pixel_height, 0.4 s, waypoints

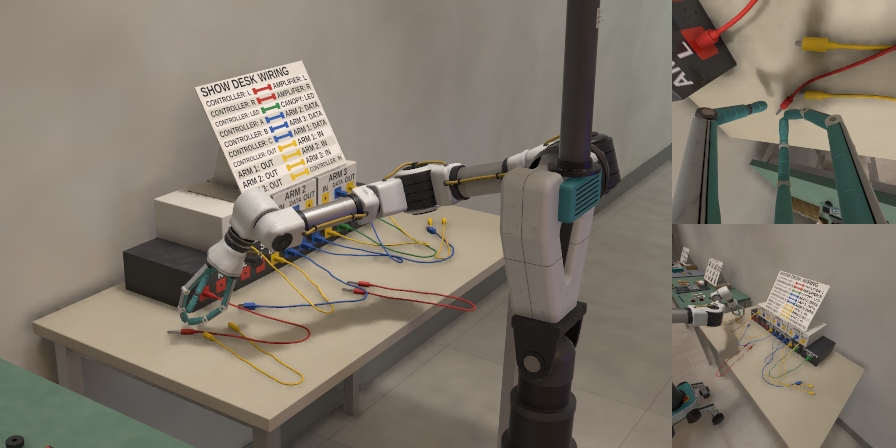R -308 896 1819, -52 85 4, 10 11 -99, 20, tips 0 -36 200, 6 3 200, -6 3 200. Base. Camera 940, 0 35 94, 100 -1 0

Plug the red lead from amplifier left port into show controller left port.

R189334005499523500499t500500500i500500500m501500500 B500500500
